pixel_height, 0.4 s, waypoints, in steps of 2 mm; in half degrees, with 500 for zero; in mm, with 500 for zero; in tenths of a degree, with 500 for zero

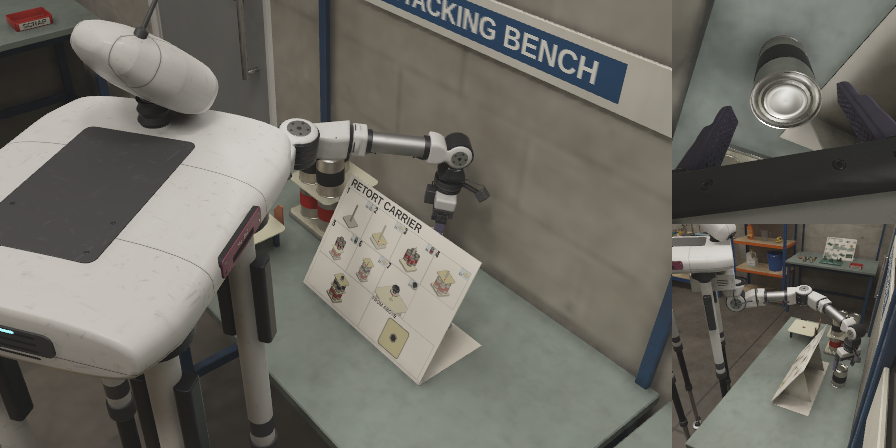R 239 1106 1463, -14 99 2, -13 0 -99, 96. Base. Camera 2040, 0 60 80, 100 0 0

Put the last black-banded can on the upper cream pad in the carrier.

R428243442501501499500 B500500500
